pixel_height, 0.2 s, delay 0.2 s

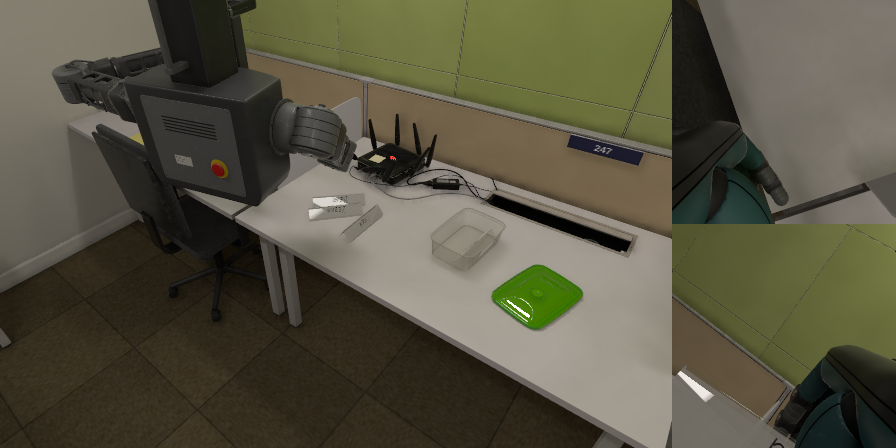R -279 609 1400, 22 83 51, 34 -55 76, 39, tips 14 -3 125, 20 51 124, 4 50 123, -9 33 67. L -424 622 1460, 67 67 -32, 60 -75 -28, 22, tips 15 -21 124, 15 -72 125, 7 -44 74, -10 -40 66. Base. Camera 955, -2 61 79, 100 4 0

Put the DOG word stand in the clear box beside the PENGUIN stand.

R260116340500500500485t499511501i500495498m501494497r500500500 L222113328500500500499t500500500i500500500r500501499
